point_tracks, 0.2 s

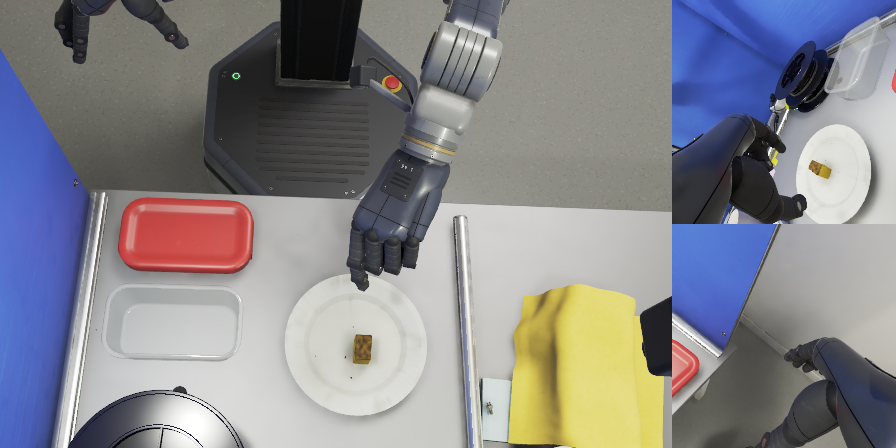R -241 -208 809, 1 44 90, -99 12 -4, 96, tips 15 -12 123, 21 106 124, 4 106 125, -13 107 122, -28 104 102. L 51 42 793, 2 71 70, 59 -58 57, 35, tips 15 -12 125, 15 -82 126, 6 -43 75, -10 -40 66, -21 -39 59. Camera 877, 8 -38 -92
0: (94.5, -35.2, 0.702)
1: (177.8, 39.2, 0.812)
2: (77.6, 49.9, 0.807)
3: (0.015, -0.012, 0.123)
4: (0.021, 0.106, 0.124)
5: (0.004, 0.106, 0.125)
6: (-0.013, 0.107, 0.122)
7: (-0.028, 0.104, 0.102)
10: (383.2, 180.8, 0.709)
11: (392.9, 245.6, 0.809)
12: (366.3, 275.2, 0.777)
13: (0.015, -0.012, 0.125)
14: (0.015, -0.082, 0.126)
15: (0.006, -0.043, 0.075)
16: (-0.010, -0.040, 0.066)
17: (-0.021, -0.039, 0.059)

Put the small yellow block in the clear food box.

0: (94.5, -35.2, 0.702)
1: (177.7, 39.3, 0.812)
2: (77.6, 50.0, 0.807)
10: (378.7, 185.9, 0.726)
11: (391.9, 262.7, 0.811)
12: (361.3, 281.2, 0.787)
13: (0.015, -0.015, 0.125)
14: (0.016, -0.075, 0.125)
15: (0.006, -0.043, 0.074)
16: (-0.010, -0.040, 0.065)
